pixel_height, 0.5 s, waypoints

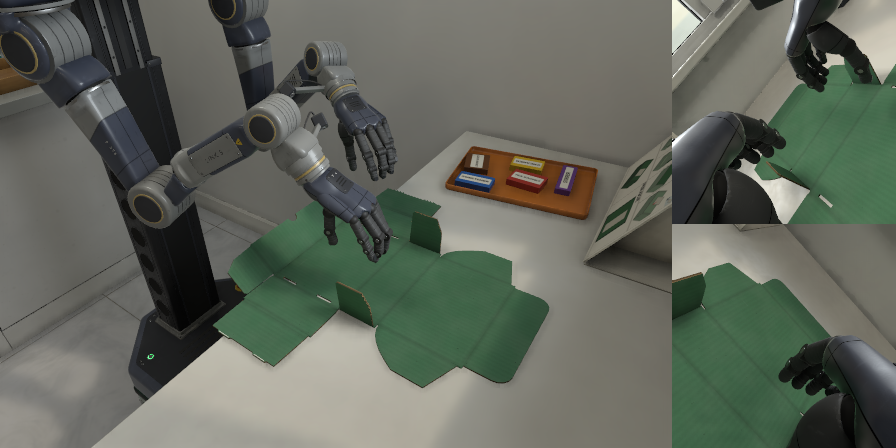R 12 471 622, 3 100 -2, 92 -3 -38, 65, tips 15 8 125, 21 87 125, 4 89 125, -12 90 122, -28 92 108. L 37 432 803, 18 96 -22, -40 28 87, 90, tips 15 6 124, 21 -99 125, 4 -99 125, -12 -100 122, -27 -96 106. Base. Camera 565, -2 57 82, 100 4 0

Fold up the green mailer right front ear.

R312231112493509488505t500496500i500502500m500500501r500500500l500501500 L364174128512538503499t500500500i500500500m500500500r500500500l499497498 B500500500
